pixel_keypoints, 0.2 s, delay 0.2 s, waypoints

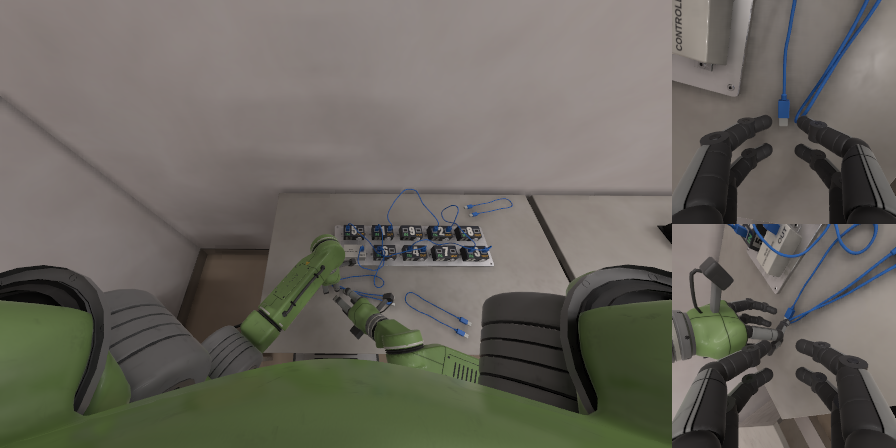R 30 235 681, -43 -7 90, 56 76 33, 26, tips 18 -21 147, 18 21 147, -18 21 147, -18 -21 146. L -28 200 801, -2 50 87, 24 84 -48, 27, tips 19 21 146, 18 -21 147, -18 -21 146, -18 21 147. Base. Head 0 60. Camera 839, 0 -50 -87

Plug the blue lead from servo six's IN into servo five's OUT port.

R531640500504605498514622502t500500499i500500500m500499500r500501500 L491565502493589505490574499t500500501i500500500m500500500r500500500 B500500500 E499500
